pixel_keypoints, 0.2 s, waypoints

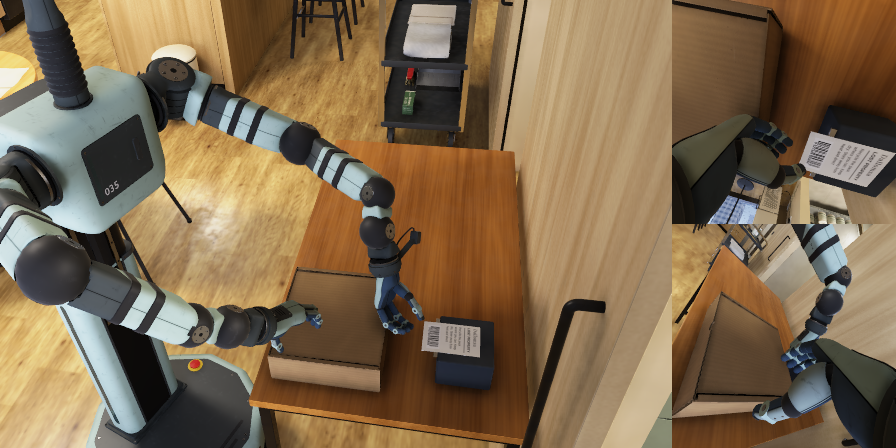R -78 207 1173, 21 62 76, 69 -64 33, 66, tips 12 0 105, 18 79 105, 3 79 105, -10 79 102. L 157 196 1252, 65 74 -19, 48 -59 -65, 27, tips 13 -19 104, 18 -59 105, 3 -59 105, -10 -60 102. Base. Camera 1869, -4 -76 -65

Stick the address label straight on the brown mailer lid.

R440612501443683501473638500t500501500i500499500m500500500r500500500 L537576500583633498568652502t500500500i500500500m500500500r500501500 B500500500
